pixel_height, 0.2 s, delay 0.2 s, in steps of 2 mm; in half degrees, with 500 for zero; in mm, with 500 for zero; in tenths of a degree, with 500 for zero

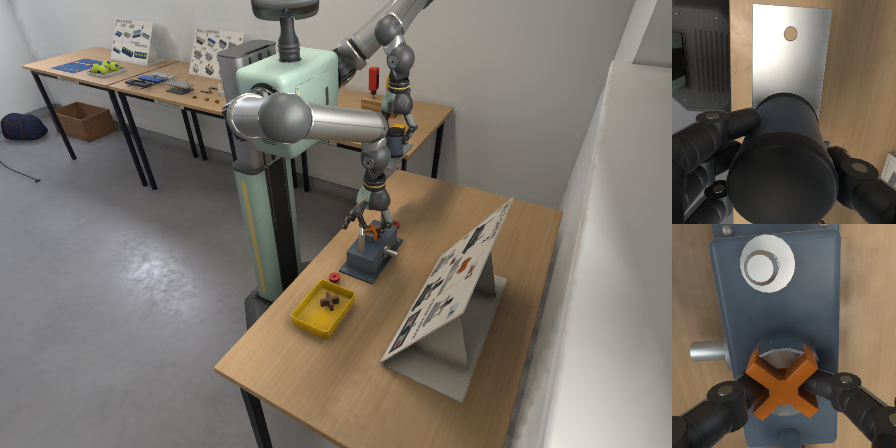R 87 722 923, 0 100 0, -86 0 51, 21, tips 0 -21 144, 23 81 144, 0 18 146, -23 79 144. L 167 548 1157, 0 100 0, 86 0 -51, 47, tips 0 32 145, 23 -23 147, 0 -32 146, -23 -22 147. Base. Camera 1625, -2 60 80, 100 3 0

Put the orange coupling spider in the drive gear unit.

R372225457500500500515t500493501i500521486m500508501r500522486 L393138541500500500485t500464485i500521493m500524493r500520492 B500500500
